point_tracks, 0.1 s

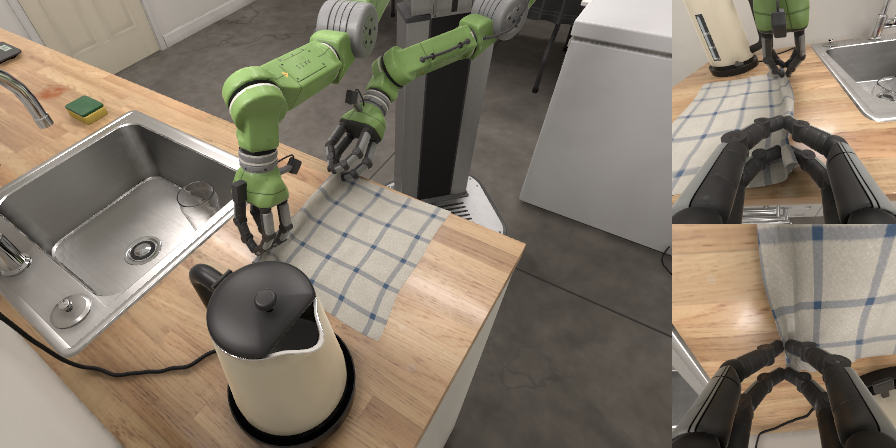R -129 32 752, -5 84 55, 78 37 -50, 0, tips 18 -6 148, 18 9 148, -18 5 148, -18 -5 147. L 5 -108 857, -47 87 -17, -77 -31 56, 0, tips 18 4 147, 18 -5 147, -18 -7 143, -18 7 143. Camera 1511, -9 -67 -74
0: (258.9, 180.6, 0.686)
1: (258.6, 238.6, 0.757)
2: (266.4, 243.0, 0.747)
3: (0.018, -0.006, 0.148)
4: (0.018, 0.009, 0.148)
5: (-0.018, 0.005, 0.148)
6: (-0.018, -0.005, 0.147)
10: (364.6, 120.5, 0.877)
11: (333.6, 168.4, 0.862)
12: (341.2, 170.7, 0.851)
13: (0.018, 0.004, 0.147)
14: (0.018, -0.005, 0.147)
15: (-0.018, -0.007, 0.143)
16: (-0.018, 0.007, 0.143)

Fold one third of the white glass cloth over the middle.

0: (259.0, 180.6, 0.686)
1: (258.7, 238.6, 0.757)
2: (266.6, 243.0, 0.747)
3: (0.018, 0.011, 0.140)
4: (0.018, -0.013, 0.137)
5: (-0.018, -0.016, 0.137)
6: (-0.018, 0.016, 0.136)
10: (364.7, 120.5, 0.876)
11: (333.7, 168.4, 0.862)
12: (341.3, 170.7, 0.851)
13: (0.018, -0.023, 0.129)
14: (0.018, 0.033, 0.119)
15: (-0.018, 0.021, 0.125)
16: (-0.018, -0.021, 0.125)
